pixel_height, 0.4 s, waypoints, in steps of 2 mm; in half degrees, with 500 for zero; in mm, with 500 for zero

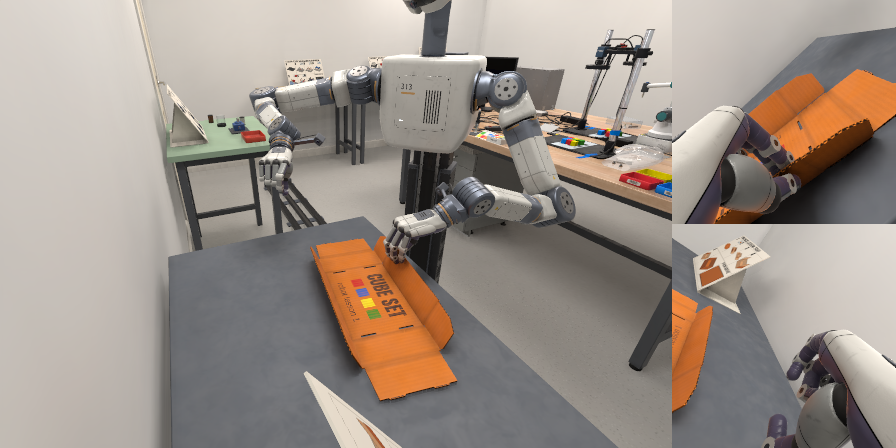R -138 358 822, -1 86 -52, -2 -52 -86, 22, tips 17 21 107, 17 72 107, 6 43 74, -10 40 66, -21 39 60. L 135 472 727, -37 93 -6, 92 37 15, 0, tips 16 -40 124, 22 -52 126, 5 -52 124, -12 -50 121, -27 -48 109. Camera 1367, -1 47 88, 100 1 0

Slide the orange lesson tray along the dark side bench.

R282195504500500500501t500500500i500500500m500500500r500500500l500500500 L354237447500444500500t504465481i496523489m500506497r501503499l500500500
